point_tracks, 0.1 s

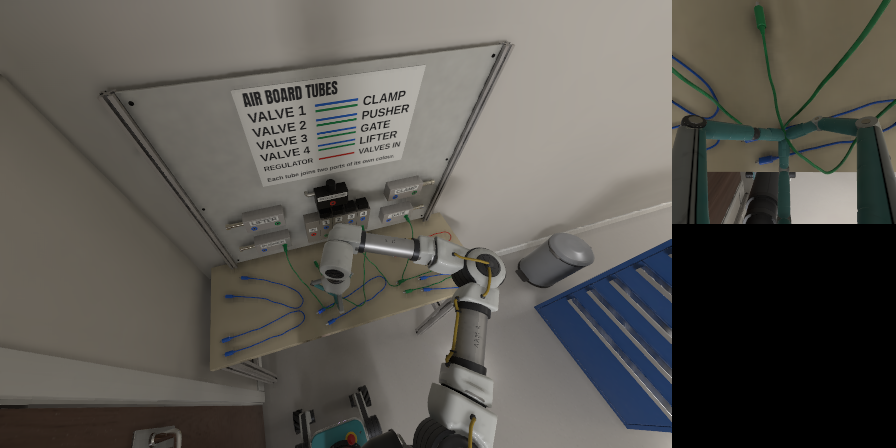R -3 255 854, -2 56 83, 97 21 -12, 0, tips 0 -5 168, 8 5 168, -4 2 168. Base. Head -16 53. Camera 866, 0 -59 -80
0: (334.6, 283.8, 0.755)
1: (331.3, 295.1, 0.855)
2: (336.9, 296.5, 0.853)
3: (0.000, -0.005, 0.168)
4: (0.008, 0.005, 0.168)
5: (-0.004, 0.002, 0.168)
base: (0.000, 0.000, 0.000)
head: (-0.287, 0.930)

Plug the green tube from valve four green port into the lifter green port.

0: (334.6, 283.7, 0.755)
1: (331.3, 295.0, 0.855)
2: (336.9, 296.4, 0.853)
3: (0.000, -0.004, 0.166)
4: (0.004, 0.002, 0.165)
5: (-0.003, 0.001, 0.165)
head: (-0.288, 0.931)
